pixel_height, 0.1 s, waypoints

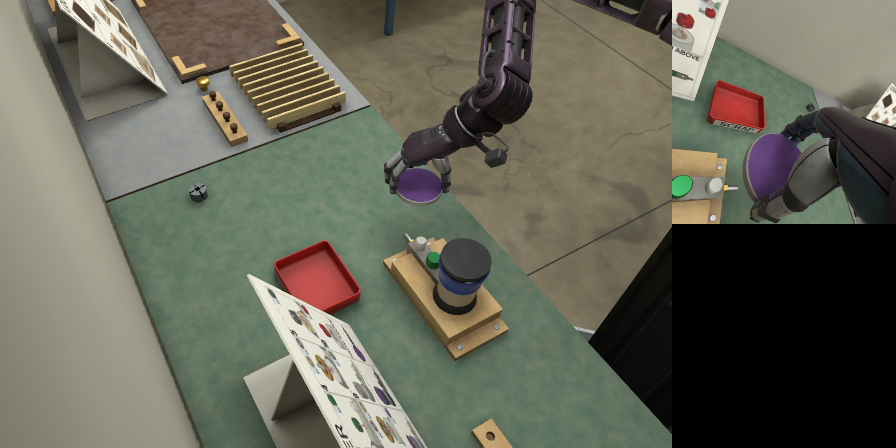R 134 683 630, 0 100 -1, -100 0 6, 70, tips 13 -3 104, 20 79 105, 5 80 105, -9 36 47, -18 35 43. Base. Camera 861, 0 78 63, 100 0 0

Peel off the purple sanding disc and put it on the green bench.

R398170161500505500485t501521501i499488500m500489499r501499501l501499501 B500501500
